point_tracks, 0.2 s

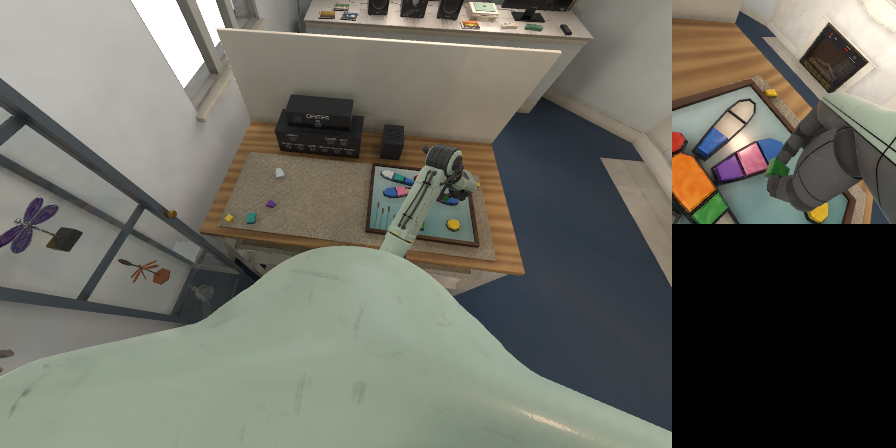R 398 -102 810, 0 45 89, 98 -18 9, 7, tips 20 38 148, 21 74 150, 8 54 76, -14 52 67. Camera 747, 0 -47 -88
0: (461.6, 173.0, 0.703)
1: (441.5, 195.3, 0.809)
2: (448.4, 194.1, 0.811)
3: (0.020, 0.038, 0.148)
4: (0.021, 0.074, 0.150)
5: (0.008, 0.054, 0.076)
6: (-0.014, 0.052, 0.067)

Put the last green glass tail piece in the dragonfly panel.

0: (444.1, 178.4, 0.704)
1: (427.0, 199.7, 0.811)
2: (432.5, 200.0, 0.810)
3: (0.021, 0.047, 0.146)
4: (0.023, 0.065, 0.148)
